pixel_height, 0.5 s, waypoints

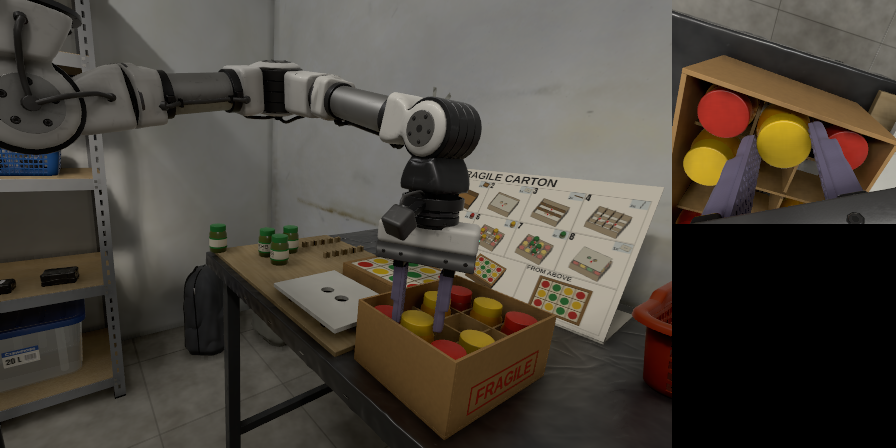R 114 199 388, 0 100 0, -92 0 40, 39. Base. Camera 302, 1 22 98, 100 -6 0

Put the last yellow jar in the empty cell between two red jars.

R416322092500500500490
